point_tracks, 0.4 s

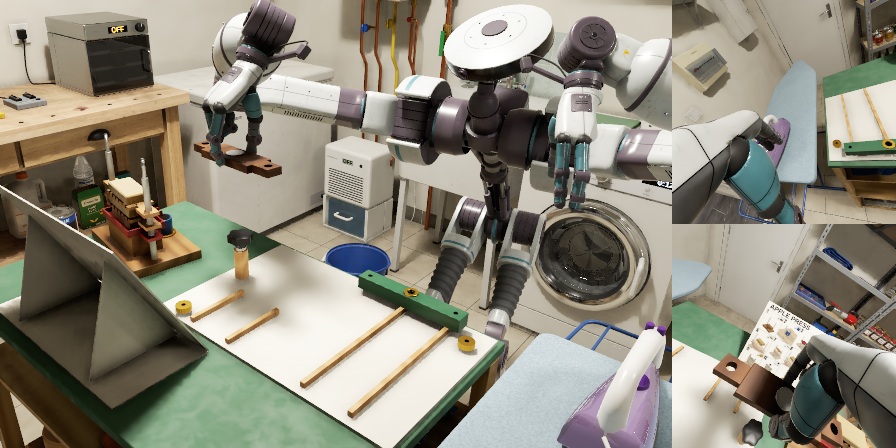R -194 -138 1150, 0 91 42, -70 30 -65, 34, tips 21 21 153, 22 93 155, 9 56 78. L 401 -72 1075, -3 90 44, 18 -43 88, 119, tips 21 14 152, 30 -130 154, 6 -130 154. Camera 684, 3 -90 -44
0: (229.2, 88.9, 1.100)
1: (245.2, 148.3, 1.168)
2: (222.6, 154.6, 1.133)
3: (0.021, 0.021, 0.153)
4: (0.022, 0.093, 0.155)
5: (0.009, 0.056, 0.078)
10: (571.9, 117.8, 1.021)
11: (552.8, 169.2, 1.136)
12: (564.7, 198.2, 1.013)
13: (0.021, 0.014, 0.152)
14: (0.030, -0.130, 0.154)
15: (0.006, -0.130, 0.154)

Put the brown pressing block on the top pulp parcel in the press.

0: (185.9, 81.1, 1.140)
1: (200.2, 139.8, 1.203)
2: (183.2, 143.7, 1.179)
3: (0.022, 0.039, 0.151)
4: (0.024, 0.075, 0.151)
10: (572.0, 117.6, 1.021)
11: (552.9, 169.1, 1.136)
12: (564.9, 198.0, 1.013)
